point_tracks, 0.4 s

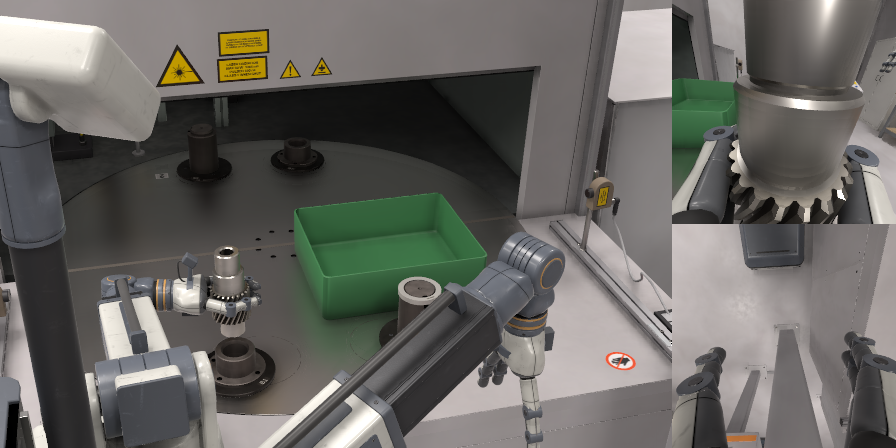R 247 262 1274, -1 87 49, -25 -48 84, 126, tips 0 -75 146, 12 74 147, -12 74 147. L -152 131 1671, 99 0 11, 9 44 -89, 15, tips 0 22 143, 12 -10 143, -12 -12 143. Camera 1113, 1 -87 -50
0: (519.5, 340.1, 1.215)
1: (532.5, 444.1, 1.213)
2: (489.9, 376.3, 1.336)
3: (0.000, -0.075, 0.146)
4: (0.012, 0.074, 0.147)
5: (-0.012, 0.074, 0.147)
10: (187.4, 294.2, 1.658)
11: (253.1, 298.8, 1.655)
12: (252.9, 288.9, 1.687)
13: (0.000, 0.022, 0.143)
14: (0.012, -0.010, 0.143)
15: (-0.012, -0.012, 0.143)

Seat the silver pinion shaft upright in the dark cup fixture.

0: (519.4, 340.4, 1.214)
1: (532.4, 444.4, 1.212)
2: (489.8, 376.4, 1.335)
10: (188.0, 297.2, 1.641)
11: (254.0, 303.5, 1.642)
12: (254.3, 297.5, 1.661)
13: (0.000, -0.001, 0.134)
14: (0.012, 0.001, 0.139)
15: (-0.012, -0.001, 0.139)
